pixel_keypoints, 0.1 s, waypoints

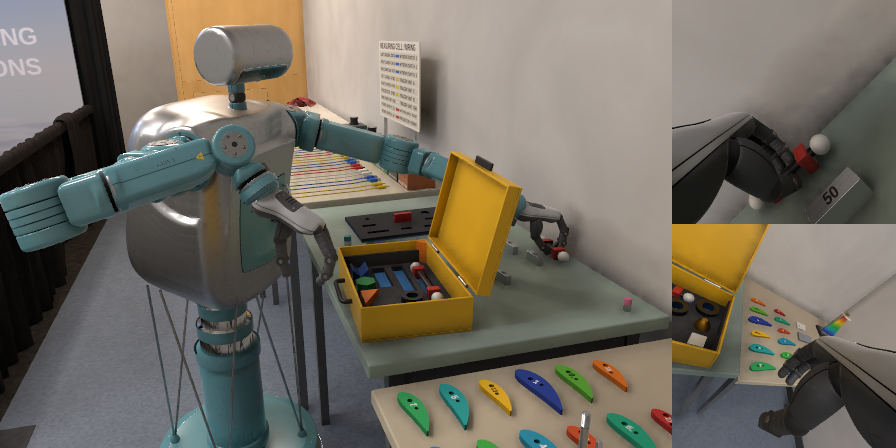R -50 76 909, 5 94 33, 91 9 -40, 50, tips 15 14 125, 21 80 125, 4 80 125. L 529 57 1380, 35 87 34, -93 37 1, 15, tips 15 -32 124, 21 -62 125, 4 -62 125. Base. Camera 1347, -5 -94 -33

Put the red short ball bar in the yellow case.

R463463501451565500488572502t500500500 L703469501708537500719531500t500496500i500504500m500504500 B500500500
